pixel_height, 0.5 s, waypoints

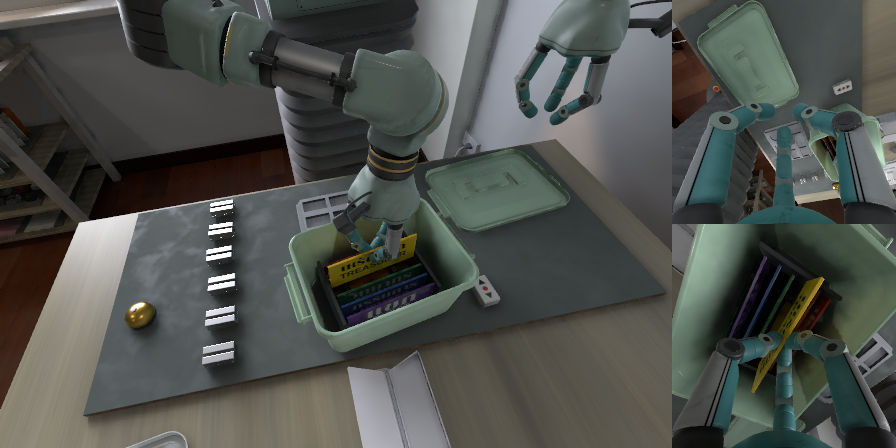R 27 424 302, -14 98 -12, -37 7 93, 2, tips 0 -11 146, 7 4 144, -7 4 144. L 296 293 452, 0 100 0, 35 0 -94, 23, tips 0 20 146, 17 -10 146, -17 -10 146. Base. Camera 554, -5 76 64, 100 7 0

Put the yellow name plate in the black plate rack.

R372259102500500500498t500511494i499494498m501493498 L547108261500500500500t500500499i500500500m500500500 B500500500
